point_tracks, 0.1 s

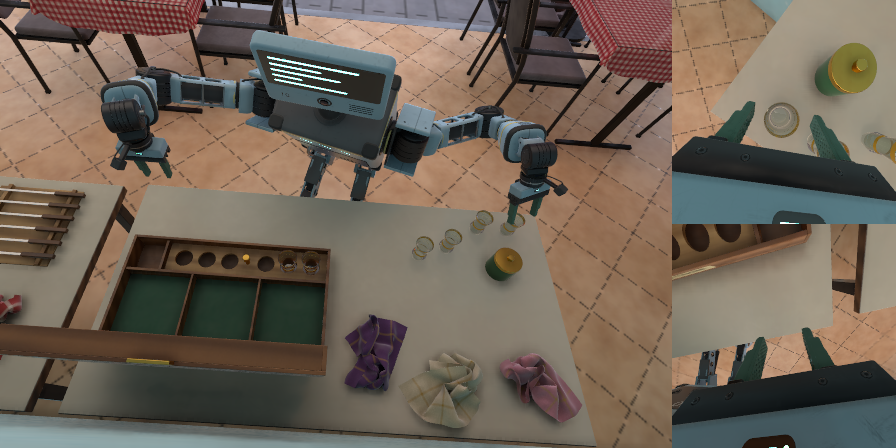R -503 -146 996, -6 50 87, -100 -7 -3, 50. L 586 -25 1107, 10 80 59, -93 29 -23, 78. Base. Camera 1022, 6 -50 -86
0: (138.9, 141.8, 0.892)
1: (169.3, 172.3, 0.997)
2: (144.3, 170.4, 0.995)
10: (530.3, 181.8, 1.036)
11: (508.8, 219.4, 1.096)
12: (533.9, 210.5, 1.119)
base: (0.000, 0.000, 0.000)

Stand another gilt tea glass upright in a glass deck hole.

0: (139.0, 141.8, 0.893)
1: (169.4, 172.3, 0.998)
2: (144.5, 170.4, 0.996)
10: (526.9, 185.9, 1.054)
11: (506.0, 222.7, 1.114)
12: (530.7, 214.0, 1.137)
